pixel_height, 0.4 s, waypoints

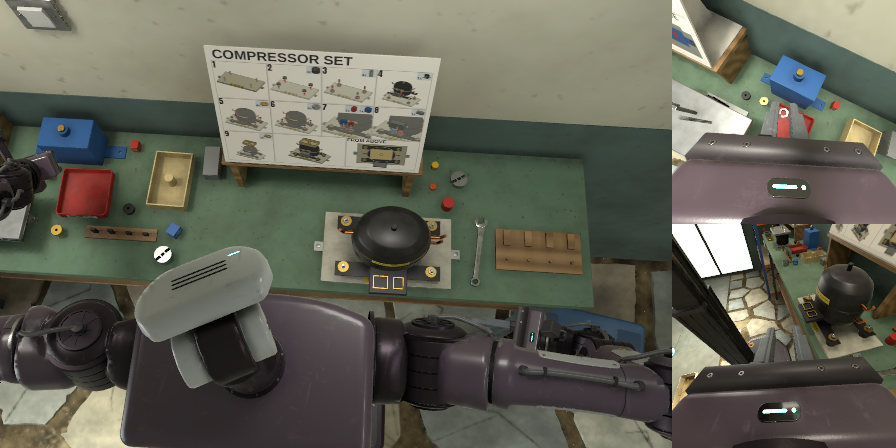R 273 1149 171, -88 40 23, 26 0 97, 24. L -629 1143 532, -22 75 62, 94 0 33, 14. Base. Camera 1339, 0 95 32, 100 0 0

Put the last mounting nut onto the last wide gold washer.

R476329190 L100187176500510500497 B500500500
